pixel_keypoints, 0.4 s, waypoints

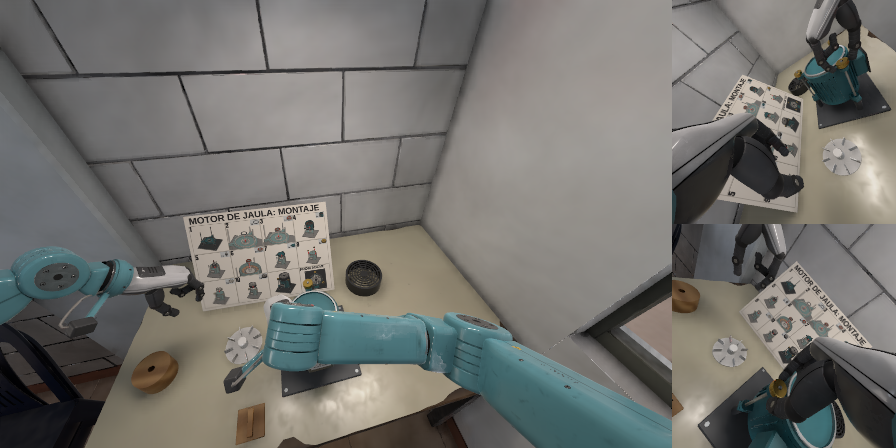R -110 232 472, 0 78 63, -42 -57 70, 16, tips 14 25 124, 15 69 125, 6 44 68. L -337 180 506, 0 77 63, -70 46 -55, 21, tips 15 -22 125, 15 -71 125, 6 -44 74. Base. Camera 1431, 0 -78 -63

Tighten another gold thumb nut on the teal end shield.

R437614500455668512439657485t501499500i500500500m500500505 L324566500340627496362608504t500501500i499500501m500500500 B500500500
